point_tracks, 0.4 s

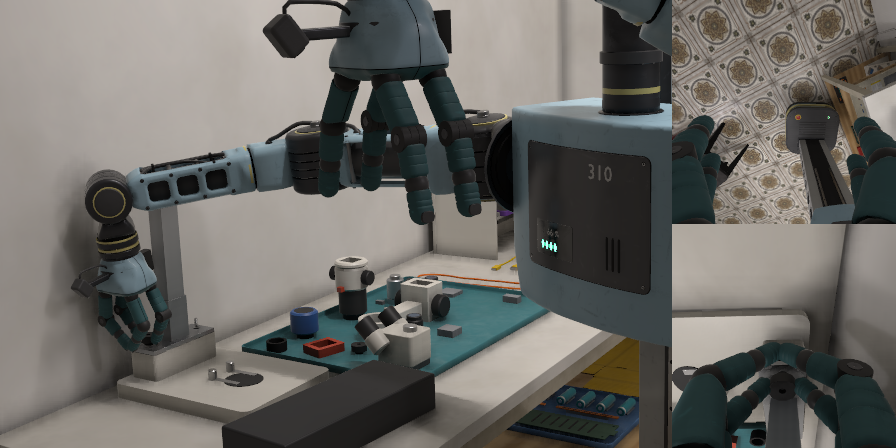R -292 169 1611, 13 94 31, -81 -8 59, 0, tips 18 -8 127, 19 3 125, -19 16 131, -19 -18 131. L 41 -26 782, 5 98 20, -47 -16 87, 112, tips 19 66 131, 19 -66 131, -19 -66 131, -19 66 131. Base. Camera 567, -5 -98 -20
0: (121.1, 262.0, 1.575)
1: (141.4, 339.1, 1.605)
2: (131.9, 337.2, 1.617)
3: (0.018, -0.008, 0.127)
4: (0.019, 0.003, 0.125)
5: (-0.019, 0.016, 0.131)
6: (-0.019, -0.018, 0.131)
10: (385.7, 16.1, 0.758)
11: (348.7, 175.9, 0.840)
12: (443.9, 199.7, 0.725)
13: (0.019, 0.066, 0.131)
14: (0.019, -0.066, 0.131)
15: (-0.019, -0.066, 0.131)
16: (-0.019, 0.066, 0.131)
base: (0.000, 0.000, 0.000)

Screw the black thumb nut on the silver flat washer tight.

0: (115.5, 260.2, 1.585)
1: (135.8, 338.2, 1.609)
2: (131.0, 335.0, 1.626)
3: (0.018, -0.003, 0.125)
4: (0.019, -0.005, 0.122)
5: (-0.019, -0.008, 0.120)
6: (-0.019, 0.007, 0.120)
10: (386.5, 15.8, 0.757)
11: (349.5, 175.6, 0.839)
12: (444.9, 199.6, 0.725)
